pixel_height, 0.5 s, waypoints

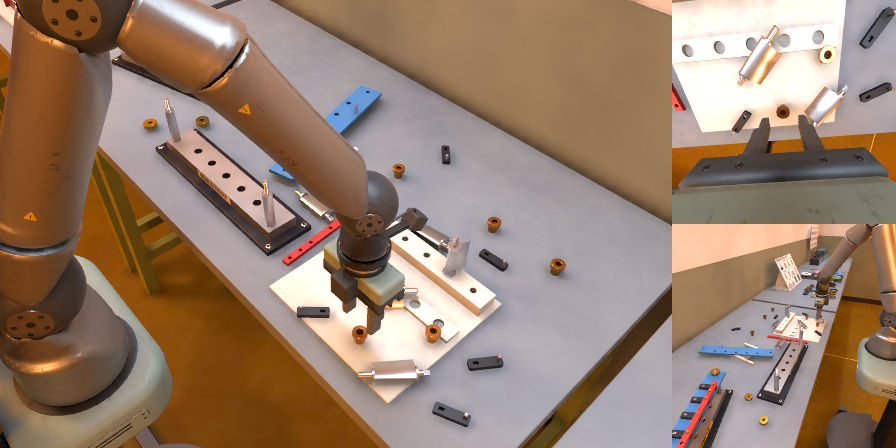R 33 706 501, 0 100 0, 66 0 -75, 40. Camera 782, 0 72 70, 100 1 0

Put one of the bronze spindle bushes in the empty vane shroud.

R359330031
